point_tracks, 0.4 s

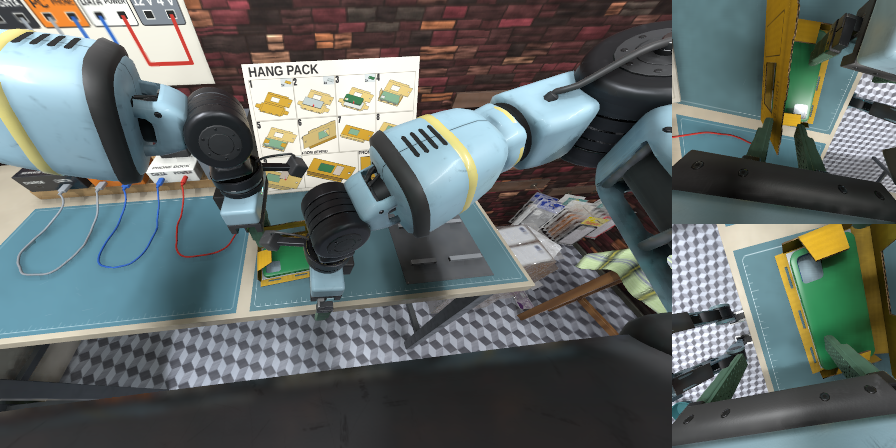R -33 117 438, -15 59 80, -10 -81 58, 108. L -139 16 429, 0 62 78, 11 78 -62, 31. Base. Head -6 52. Camera 440, 0 -62 -79
0: (325.1, 253.8, 0.342)
1: (320.0, 317.5, 0.401)
2: (316.2, 254.0, 0.475)
10: (242.1, 183.9, 0.334)
11: (261.1, 242.5, 0.413)
12: (263.6, 221.1, 0.444)
base: (0.000, 0.000, 0.000)
head: (-0.106, 0.906)

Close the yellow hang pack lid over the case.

0: (327.8, 271.9, 0.347)
1: (321.9, 321.2, 0.425)
2: (317.7, 256.3, 0.481)
10: (242.8, 184.6, 0.335)
11: (261.8, 242.9, 0.413)
12: (264.0, 221.6, 0.444)
